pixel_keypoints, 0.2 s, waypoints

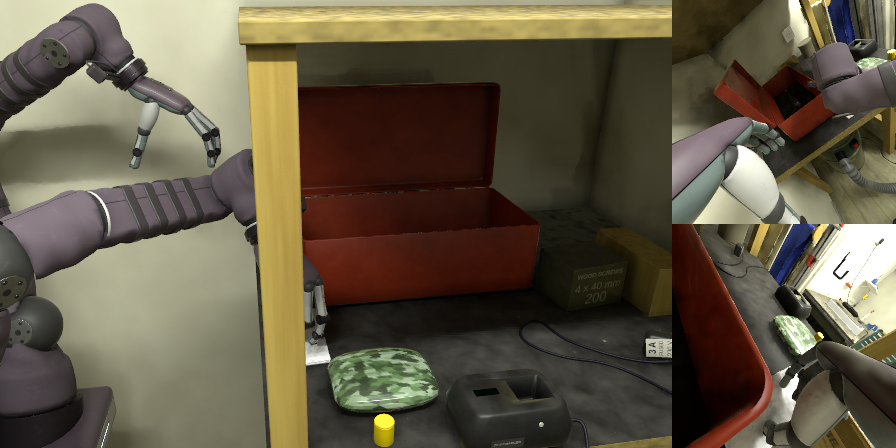R -56 163 860, 1 93 37, 66 28 -70, 28, tips 15 11 139, 15 73 140, 7 35 80, -9 32 70, -22 32 62. L -294 -113 993, 0 93 38, -99 6 -15, 114, tips 15 24 137, 21 -109 141, 4 -109 141, -13 -110 136, -28 -111 118. Camera 493, 0 -92 -38

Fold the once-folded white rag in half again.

R461553501453646502474666499t500500500i500500500m500500500r500500501l500500500 L329305500
